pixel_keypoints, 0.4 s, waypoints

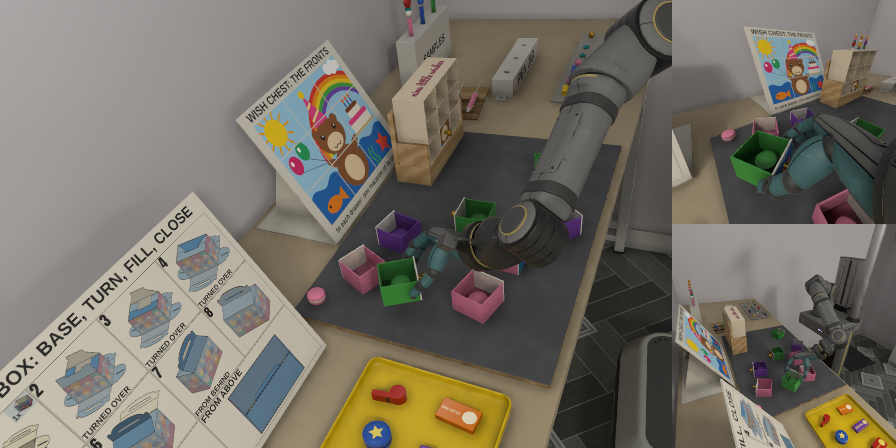R 110 74 864, -54 70 47, -9 -60 80, 48, tips 13 5 105, 17 66 105, 3 65 105. Base. Camera 677, -19 -77 -61

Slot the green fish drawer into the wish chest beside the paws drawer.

R647426535595520554593488537t499510500i500494499m500496499
